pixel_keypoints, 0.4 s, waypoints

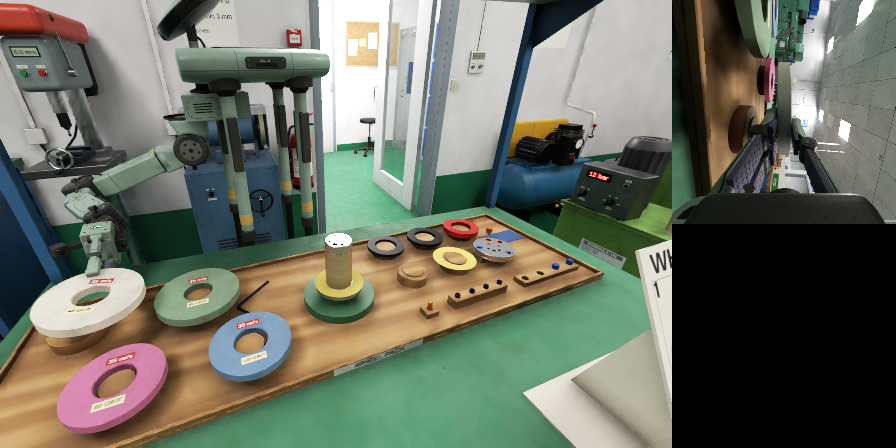R -441 94 558, 50 41 -76, 6 -89 -45, 16. Base. Camera 418, -1 -89 -45

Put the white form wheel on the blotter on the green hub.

R338493512345535504342521517 B500500500
